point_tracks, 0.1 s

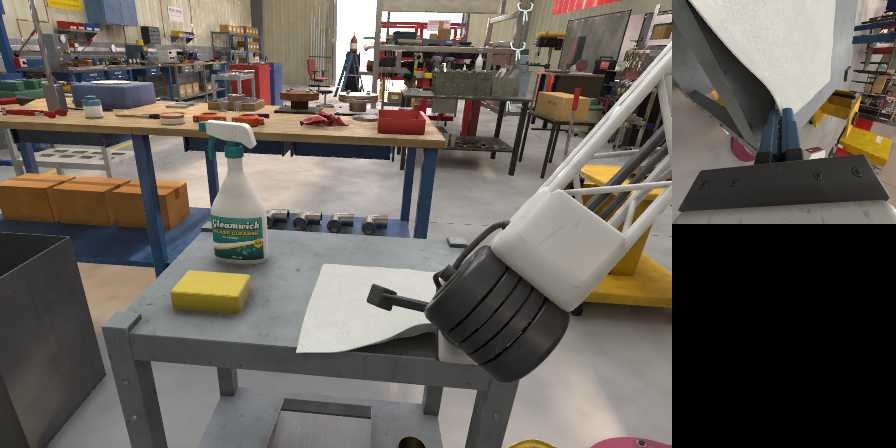R 153 137 546, 5 30 95, 8 -95 30, 2. Camera 385, 3 -92 -39
0: (471.3, 316.7, 0.432)
1: (447.2, 331.8, 0.543)
2: (447.2, 315.3, 0.550)

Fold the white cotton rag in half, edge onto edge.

0: (465.0, 276.0, 0.455)
1: (443.6, 311.6, 0.558)
2: (443.1, 297.6, 0.567)
